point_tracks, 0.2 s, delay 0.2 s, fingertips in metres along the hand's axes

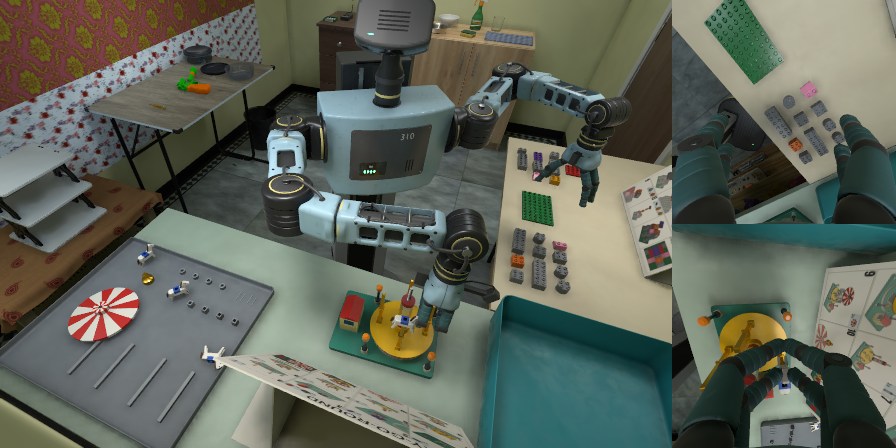R 186 192 700, -9 78 61, -31 56 -77, 0, tips 19 -5 130, 19 6 130, -19 11 131, -19 -8 131. L 637 -102 983, -1 73 68, 54 58 -61, 112, tips 19 66 131, 19 -66 131, -19 -66 131, -19 66 131. Base. Camera 1575, 1 -73 -69
0: (446.1, 277.9, 0.626)
1: (429.4, 315.8, 0.707)
2: (428.3, 323.6, 0.692)
3 thumb: (0.019, -0.005, 0.130)
4 index: (0.019, 0.006, 0.130)
5 middle: (-0.019, 0.011, 0.131)
6 ring: (-0.019, -0.008, 0.131)
10: (585.1, 148.8, 0.901)
11: (586.6, 199.3, 0.943)
12: (542.5, 174.6, 1.023)
13 thumb: (0.019, 0.066, 0.131)
14 index: (0.019, -0.066, 0.131)
15 middle: (-0.019, -0.066, 0.131)
16 ring: (-0.019, 0.066, 0.131)
base: (0.000, 0.000, 0.000)

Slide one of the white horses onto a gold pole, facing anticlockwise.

0: (444.6, 282.1, 0.633)
1: (428.3, 319.2, 0.714)
2: (427.1, 326.9, 0.699)
3 thumb: (0.019, 0.003, 0.126)
4 index: (0.019, -0.007, 0.123)
5 middle: (-0.019, -0.005, 0.124)
6 ring: (-0.019, 0.008, 0.123)
10: (585.1, 148.8, 0.901)
11: (586.6, 199.2, 0.943)
12: (542.5, 174.6, 1.023)
